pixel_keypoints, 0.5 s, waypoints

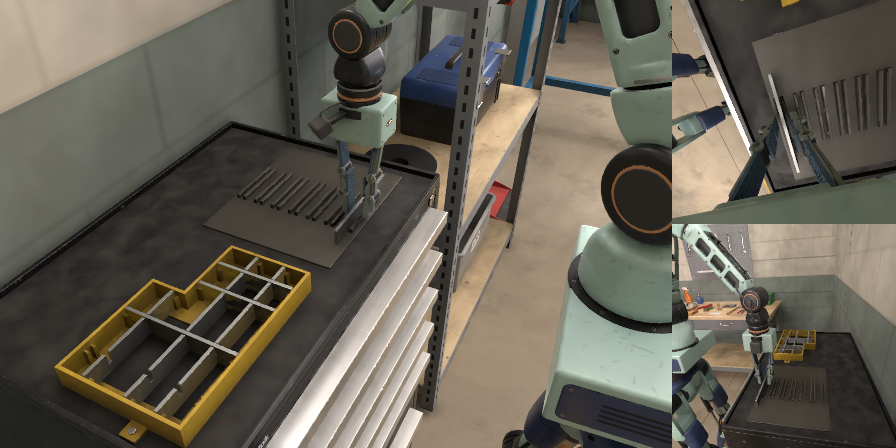R 36 -37 987, 1 80 60, -89 -27 38, 22. Base. Camera 604, -1 -80 -61

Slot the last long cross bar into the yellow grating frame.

R522367500527468504516463496
